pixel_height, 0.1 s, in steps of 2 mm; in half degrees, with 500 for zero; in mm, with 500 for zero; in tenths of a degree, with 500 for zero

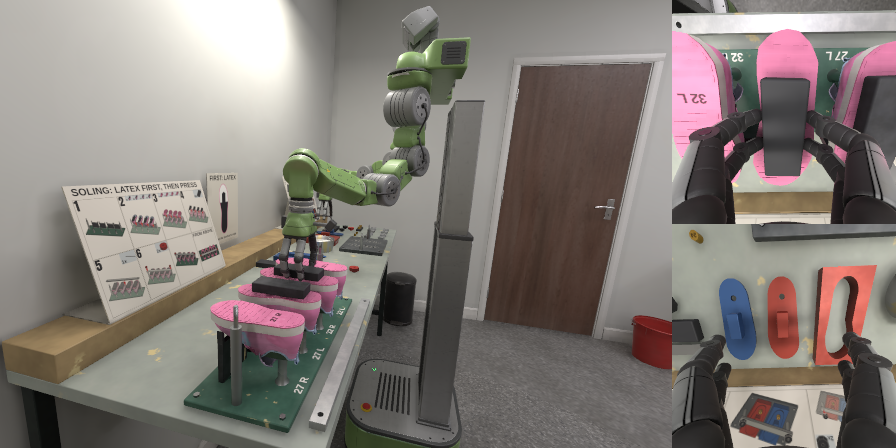R -51 287 1768, 0 100 0, -26 0 -97, 126, tips 19 -74 147, 18 74 147, -18 74 147, -18 -74 147. L -80 262 743, 0 100 0, -28 0 -96, 46, tips 18 31 146, 18 -31 146, -18 -31 146, -18 30 146. Base. Camera 1219, 1 18 98, 100 -5 0

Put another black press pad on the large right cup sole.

R324215466t500499499i500500501m500500500r500500501 L297259492500500500518t500511500i500489500m500489500r500511500 B500500500
